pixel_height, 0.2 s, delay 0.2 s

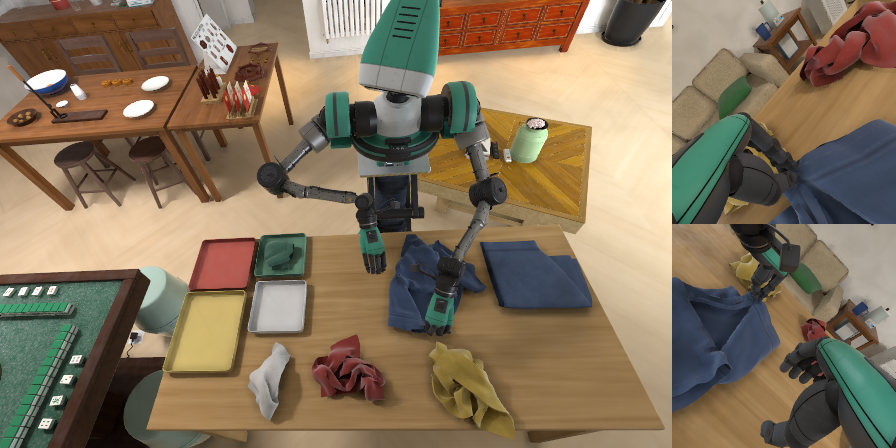R 53 980 588, 1 100 -9, 19 -9 -98, 61, tips 15 9 124, 21 85 125, 4 84 125, -12 85 122, -27 87 109. L 200 1044 371, -5 99 -13, 36 14 92, 0, tips 15 -38 124, 21 -49 125, 8 -49 126, -12 -47 121, -27 -49 110. Base. Camera 1108, -7 79 61, 100 9 0

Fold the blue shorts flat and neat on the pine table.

R379270125497505499500t500500500i500500500m501500501r500500500 L436326059500495500500t505466483i497521490m497510494r500500500l500500500 B500500500
